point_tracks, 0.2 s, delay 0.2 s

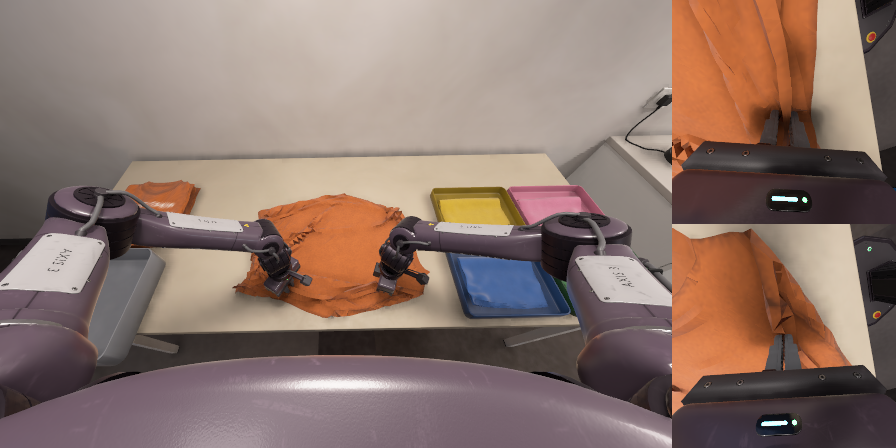R 158 200 786, 1 57 82, -34 77 -53, 2. L -156 206 790, 1 57 82, -50 71 -49, 15. Base. Head 0 55. Camera 793, -1 -57 -82
0: (389.8, 269.1, 0.687)
1: (384.0, 281.1, 0.792)
2: (382.4, 287.4, 0.780)
10: (280.2, 270.7, 0.692)
11: (284.2, 290.1, 0.782)
12: (290.6, 281.2, 0.799)
base: (0.000, 0.000, 0.000)
head: (0.000, 0.961)

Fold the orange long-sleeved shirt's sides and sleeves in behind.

0: (389.7, 269.1, 0.687)
1: (384.1, 280.7, 0.792)
2: (382.3, 287.8, 0.779)
10: (280.2, 270.5, 0.692)
11: (284.6, 289.4, 0.783)
12: (290.2, 281.5, 0.798)
